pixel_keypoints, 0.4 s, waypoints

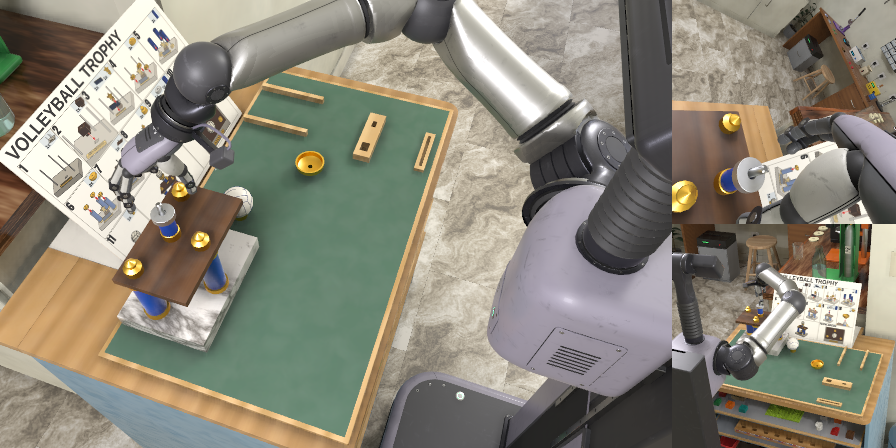R -239 -40 766, 0 56 83, -96 22 -15, 70, tips 12 -2 105, 20 80 106, 5 81 106, -8 34 55. Base. Camera 866, -1 -56 -83

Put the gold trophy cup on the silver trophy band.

R389268621432352606371370607t500501500i500500500m500500500r500499499 B500500500
